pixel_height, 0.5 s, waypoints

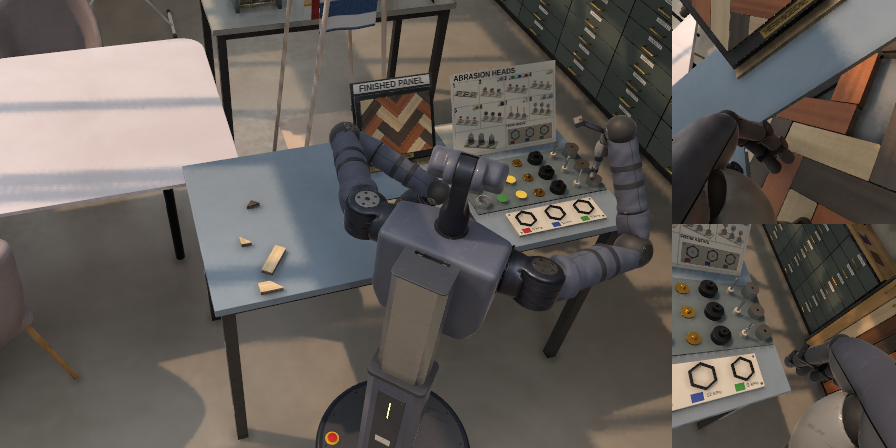R 789 1170 1400, 0 100 0, 47 0 88, 96, tips 15 -12 123, 21 106 124, 4 106 125, -13 107 122, -28 104 102. L 326 1470 1477, 1 100 0, 40 0 -92, 47, tips 15 -16 124, 24 -78 126, 6 -78 125, -10 -40 66, -21 -39 60. Base. Camera 1530, 3 72 69, 100 -5 0

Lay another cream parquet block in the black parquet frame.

R596163361t500500500 L371211060499429500501t500500500i500500500m500499500r500500500l500500500 B500500500
